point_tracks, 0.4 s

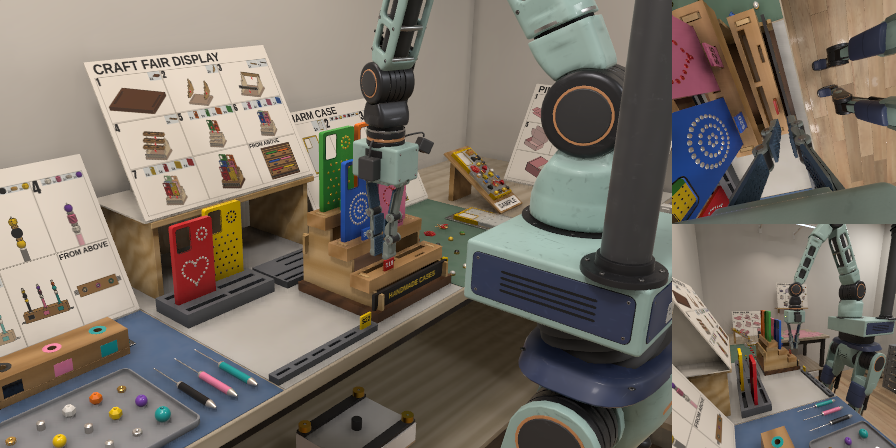R 82 36 1202, 0 94 35, 73 24 -64, 14. Base. Camera 575, 0 -94 -34
0: (383.7, 177.4, 1.159)
1: (374.6, 241.4, 1.213)
2: (389.8, 246.5, 1.191)
base: (0.000, 0.000, 0.000)

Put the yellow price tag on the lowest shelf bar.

0: (371.0, 201.0, 1.119)
1: (361.9, 265.9, 1.173)
2: (377.5, 271.7, 1.152)
